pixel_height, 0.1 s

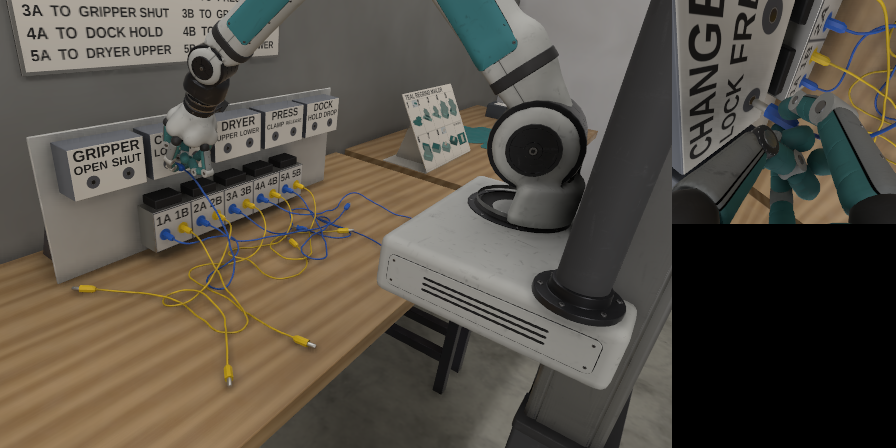R -297 360 940, -37 89 27, 22 37 -90, 29, tips 0 29 98, 10 -7 145, 16 22 108, -10 7 145, 14 5 119. Base. Camera 593, 4 45 89, 100 -9 0

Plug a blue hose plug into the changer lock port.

R178163232499500499496t500499502i484509488m500500500r514487488l501501498 B500500500
